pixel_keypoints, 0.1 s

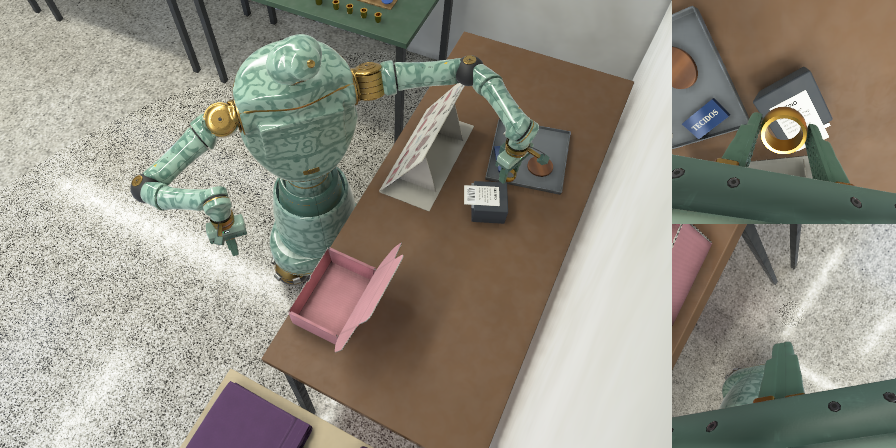R -312 83 1793, 14 71 69, -96 27 -9, 0. L 541 -157 1824, 8 52 85, -75 59 -29, 48. Base. Camera 1715, -7 -52 -85

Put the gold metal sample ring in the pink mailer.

R388497500 L678388500664432501677416499 B523468501
